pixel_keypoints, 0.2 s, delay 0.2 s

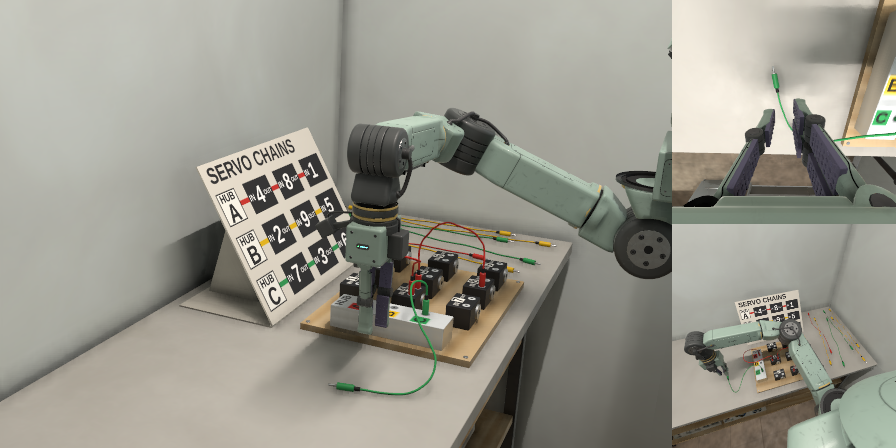R 49 134 1188, -3 95 31, 40 -27 88, 22. Base. Camera 604, 3 -95 -30

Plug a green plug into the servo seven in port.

R534538503522662504537647502 B500500500
